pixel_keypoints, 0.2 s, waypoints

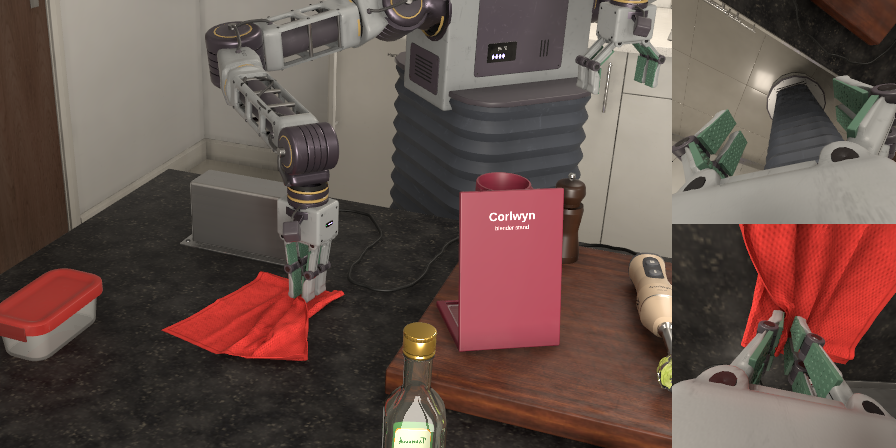R -46 96 1567, -2 91 42, -82 -25 51, 13. L 496 -242 1741, -2 91 42, -92 15 -36, 112. Camera 761, 2 -91 -41

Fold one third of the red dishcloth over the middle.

R468481503477590501456578503 L787194500747300500807290500
